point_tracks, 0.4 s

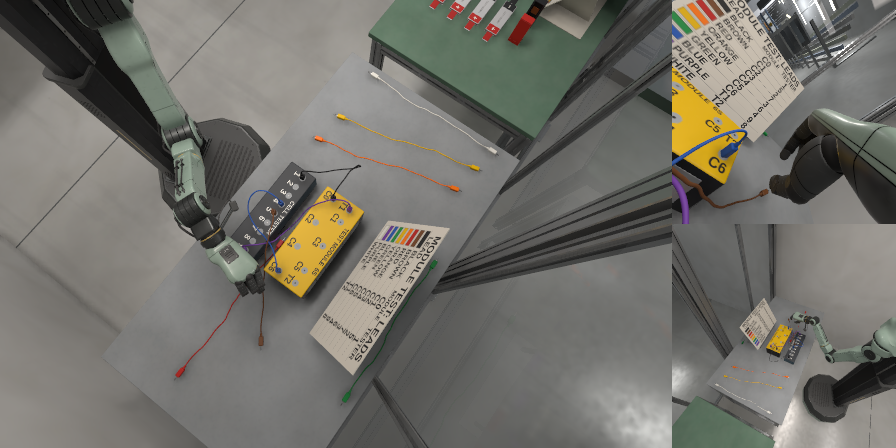R -226 164 1111, 12 65 75, 69 48 -54, 16, tips 20 31 149, 20 80 150, 8 52 89, -13 48 80. Base. Camera 1289, 0 -22 -98
0: (239.2, 257.1, 1.021)
1: (248.6, 279.5, 1.120)
2: (256.2, 286.9, 1.101)
3: (0.020, 0.031, 0.149)
4: (0.020, 0.080, 0.150)
5: (0.008, 0.052, 0.089)
6: (-0.013, 0.048, 0.080)
base: (0.000, 0.000, 0.000)

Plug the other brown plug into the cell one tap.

0: (243.4, 274.8, 1.042)
1: (247.6, 301.3, 1.128)
2: (257.7, 306.4, 1.113)
4: (0.021, 0.080, 0.150)
6: (-0.013, 0.048, 0.079)
base: (0.000, 0.000, 0.001)
